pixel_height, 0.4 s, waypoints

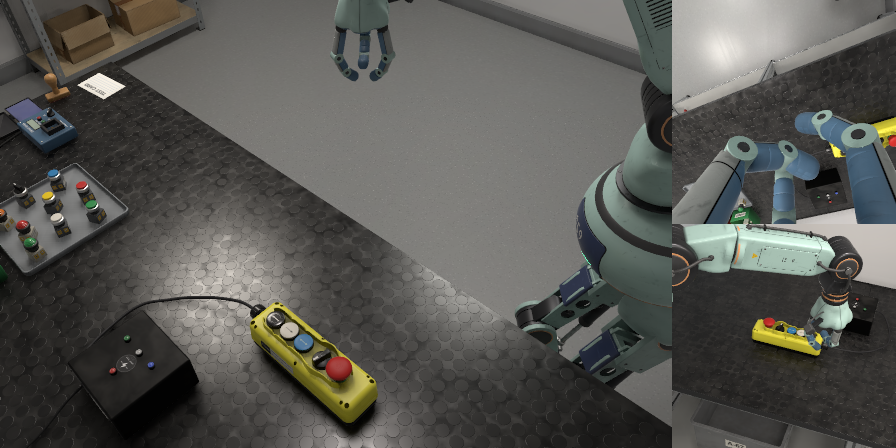R 10 585 939, 0 100 0, -11 0 -99, 24, tips 0 21 116, 17 10 147, -17 10 147. Camera 947, -5 72 70, 100 7 0

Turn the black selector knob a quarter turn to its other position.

R355105341499570500504t500507486i500500500m500500500
